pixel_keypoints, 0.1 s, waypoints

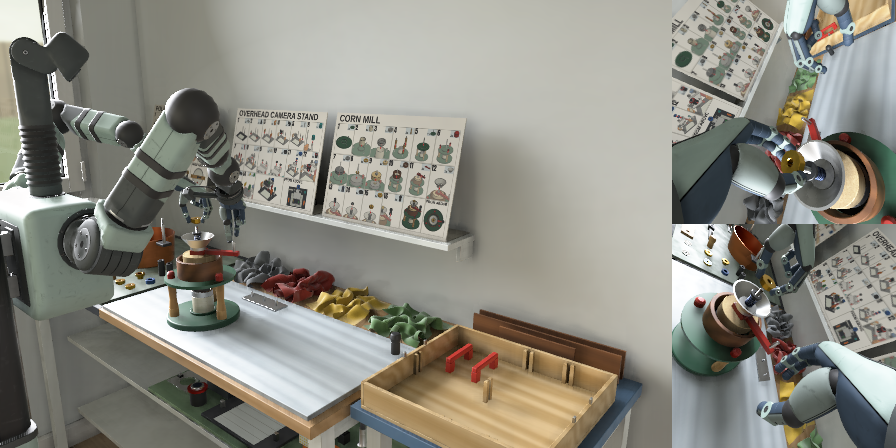R -257 27 1402, 1 97 25, 1 -25 97, 39, tips 13 13 105, 20 65 106, 5 65 105, -8 34 55. L -372 -15 1523, 1 97 25, -98 6 -20, 22, tips 13 -21 104, 20 -55 105, 5 -56 105, -8 -36 47. Base. Camera 657, -1 -97 -25

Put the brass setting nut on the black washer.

R392443500394520502397511497t500500500i500500500m500499500r500500499 L357425500355492501365491499t501485495i499508498m500508497r500500500 B500500500
